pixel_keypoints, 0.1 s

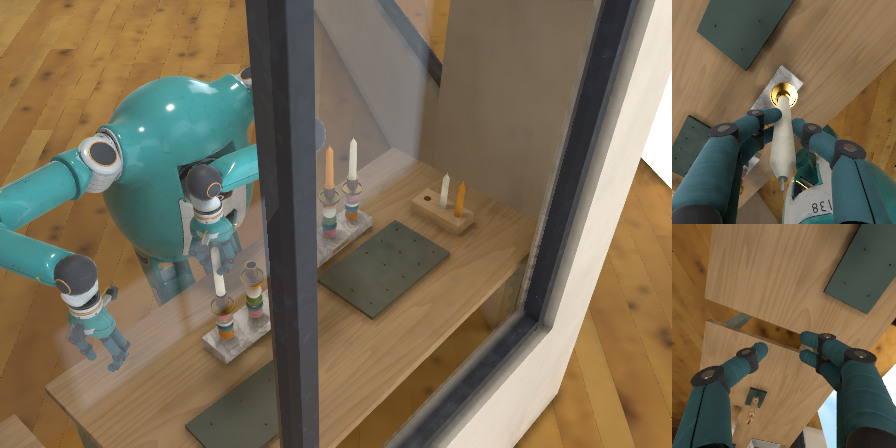R -461 264 1454, -1 75 67, 95 21 -22, 35, tips 0 -27 146, 12 25 146, -12 25 147. L -265 91 1625, 0 74 67, -99 -9 10, 9, tips 0 15 145, 12 -11 146, -12 -11 146. Base. Camera 1432, 1 -75 -67

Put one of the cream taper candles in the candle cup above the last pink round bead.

R255638500255691500281703500t500500500i500500500m500501500 L374502502376561501385563502t500491496i500506498m500508497 B500500500
